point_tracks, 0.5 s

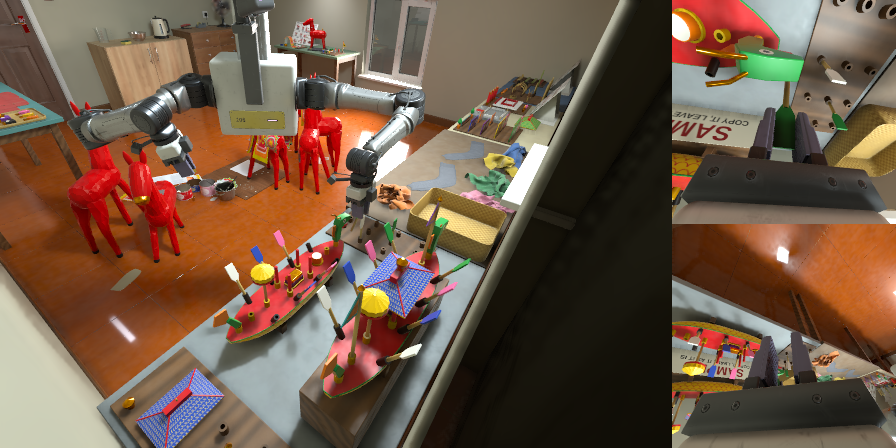R -439 -161 940, 19 67 71, -20 -69 70, 20. L 79 -40 1029, 2 81 58, 59 -48 65, 23. Base. Camera 1552, 4 -79 -62
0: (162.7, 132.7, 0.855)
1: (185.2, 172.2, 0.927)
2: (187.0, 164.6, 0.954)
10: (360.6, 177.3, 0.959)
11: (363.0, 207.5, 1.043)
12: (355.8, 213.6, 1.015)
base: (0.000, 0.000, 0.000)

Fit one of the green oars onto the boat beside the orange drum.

0: (162.7, 132.8, 0.855)
1: (185.3, 172.3, 0.927)
2: (187.1, 164.6, 0.955)
10: (364.8, 198.4, 0.857)
11: (359.8, 229.5, 0.942)
12: (355.9, 233.1, 0.928)
